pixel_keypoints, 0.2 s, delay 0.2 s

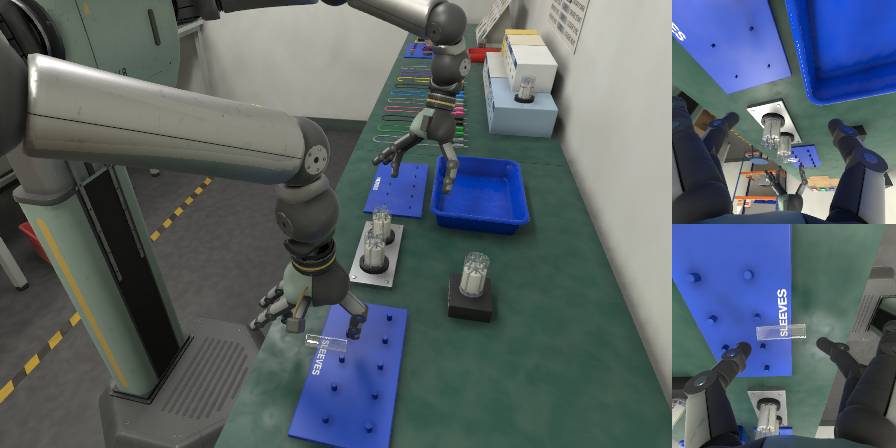R -20 159 666, 6 75 65, -98 -9 19, 77, tips 0 -48 145, 23 103 129, 0 46 147, -23 102 129. L 182 -99 926, -20 93 30, 80 33 -50, 105, tips 0 62 145, 23 -102 129, 0 -61 147, -23 -102 129. Base. Camera 568, -3 -81 -58

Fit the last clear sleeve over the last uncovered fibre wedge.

R478574499515659498458645501t500503500i500500500m500497500r500500500 L597347500610444498557418502t500500500i500500500m500499500r500500500 B500500500
